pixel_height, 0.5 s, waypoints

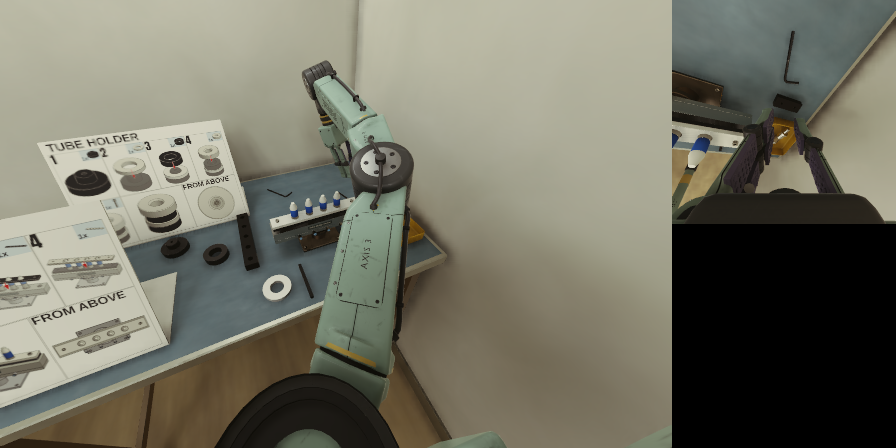R 44 347 624, 35 93 -9, 64 -16 75, 26. Base. Head -16 43. Camera 493, 0 68 73, 100 0 0

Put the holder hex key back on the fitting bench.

R343143239525491513540
